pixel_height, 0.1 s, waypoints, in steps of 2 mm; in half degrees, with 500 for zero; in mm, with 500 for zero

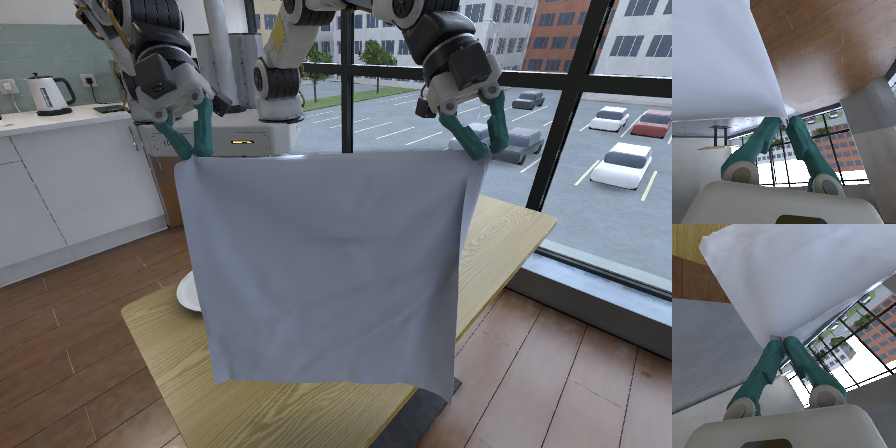R -168 108 366, 36 72 -60, 92 -38 11, 1. L 172 106 359, 33 76 -57, 94 -33 9, 6. Camera 1288, -1 50 86, 100 2 0

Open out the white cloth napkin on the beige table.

R195148590500500500501 L487144591500500500499
